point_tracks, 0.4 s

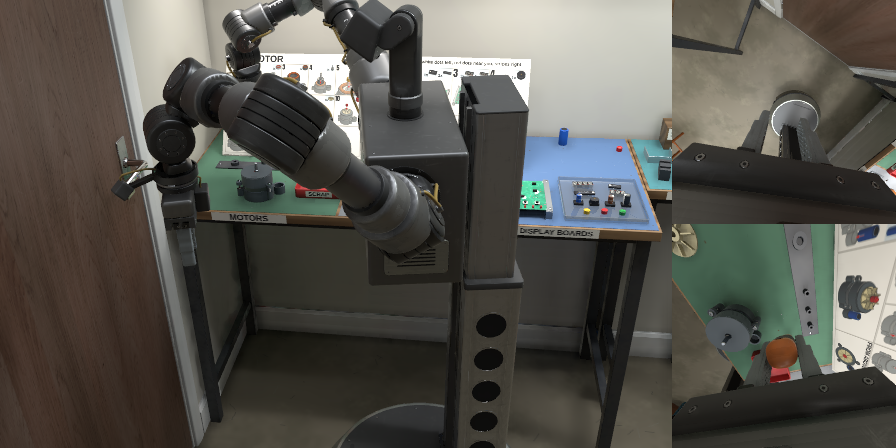R -198 -261 2037, 19 85 48, 17 -52 84, 32. L -241 43 1235, 5 86 52, -13 -51 85, 39. Base. Camera 962, -4 -86 -51
0: (250.5, 84.7, 1.979)
1: (259.1, 130.4, 2.015)
2: (264.0, 122.6, 2.059)
10: (176.9, 184.6, 1.173)
11: (188.8, 239.7, 1.260)
12: (187.6, 259.0, 1.210)
base: (0.000, 0.000, 0.000)

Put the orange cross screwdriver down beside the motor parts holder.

0: (240.0, 100.9, 2.010)
1: (242.3, 145.6, 2.052)
2: (247.0, 138.2, 2.092)
10: (176.9, 184.3, 1.174)
11: (188.7, 239.3, 1.261)
12: (187.6, 258.6, 1.211)
